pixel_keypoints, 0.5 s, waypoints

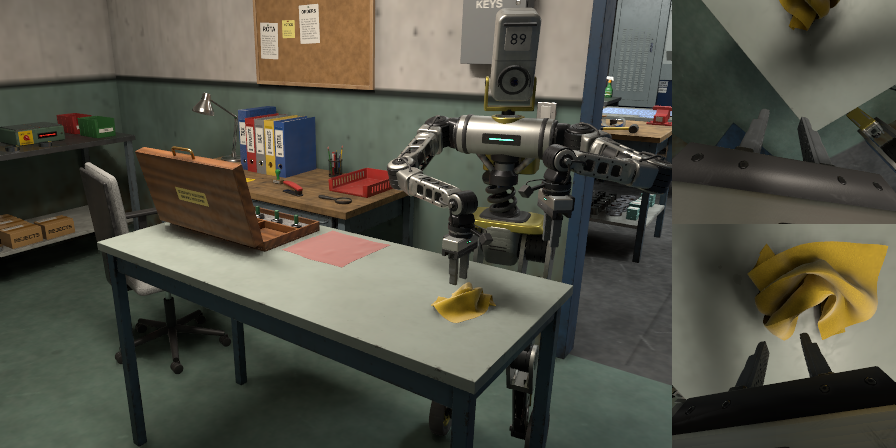R 331 144 1593, 1 95 31, -65 24 -73, 43. L 546 39 1498, 1 95 31, -1 -31 95, 40. Base. Camera 680, -1 -95 -30

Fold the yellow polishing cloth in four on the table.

R622537509625593506615603510 L717453500 B500500500
